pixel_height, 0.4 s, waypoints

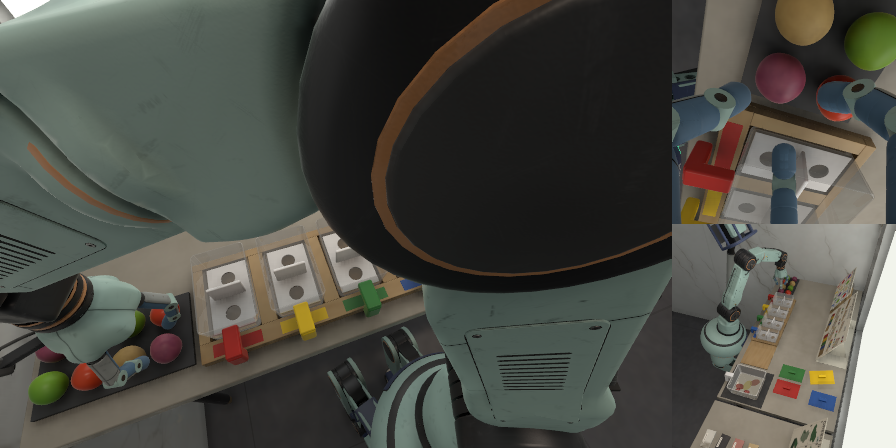R -272 443 94, 0 100 0, -16 0 99, 48, tips 0 -32 147, 28 16 147, -27 16 147. Base. Head -29 57. Camera 528, 0 84 54, 100 0 0

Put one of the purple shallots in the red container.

R153342057500499500501t500501500i500500500m500500500 B500500500
